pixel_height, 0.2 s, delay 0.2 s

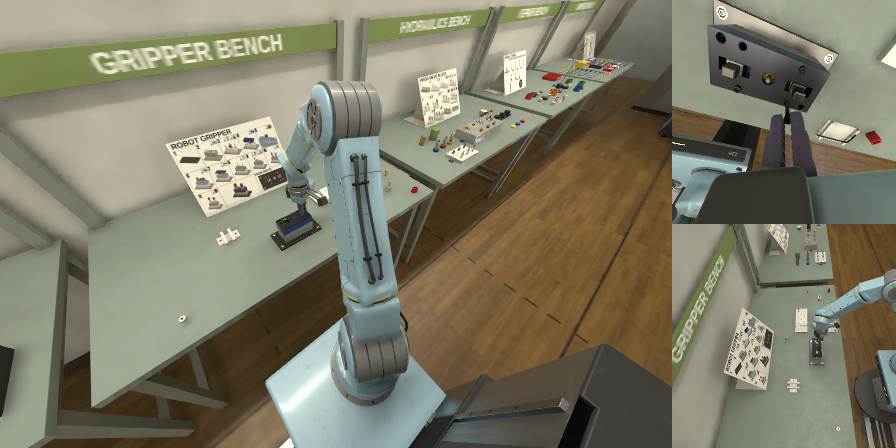R -118 542 572, 0 100 -1, 34 1 94, 7. Base. Camera 666, 0 73 68, 100 0 0

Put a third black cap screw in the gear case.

R301211118500500500493
